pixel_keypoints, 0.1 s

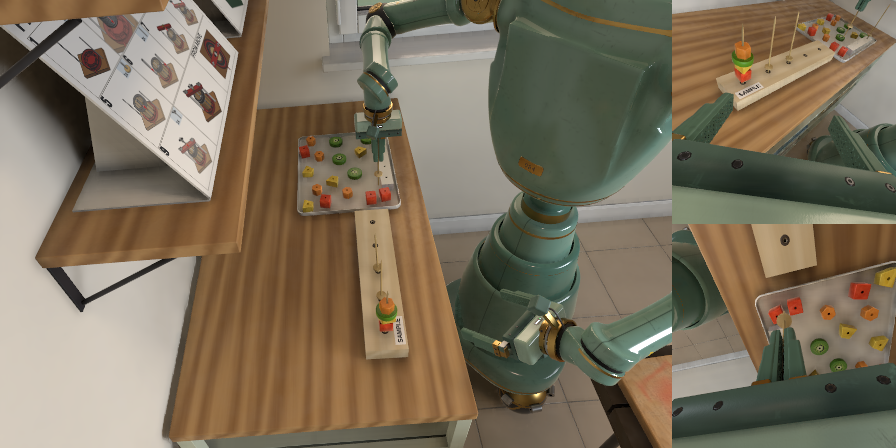R 108 -174 1248, 7 69 72, -100 7 3, 3. L 281 167 899, -58 -13 81, 73 -52 44, 110. Camera 1719, -6 -69 -72

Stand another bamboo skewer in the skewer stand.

R539355473542414475536415475 L710664500670603500629666499
